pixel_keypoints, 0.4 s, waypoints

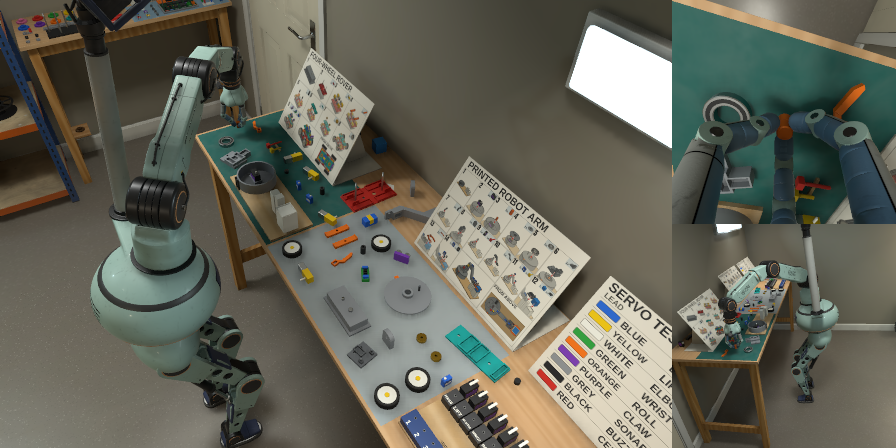R -353 -366 1955, 1 71 71, 97 -17 16, 11, tips 0 -13 146, 12 7 146, -11 6 146. Base. Camera 2008, -1 -71 -70

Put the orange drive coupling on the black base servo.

R399305472401350474406348472t500505497i493496496m507496496
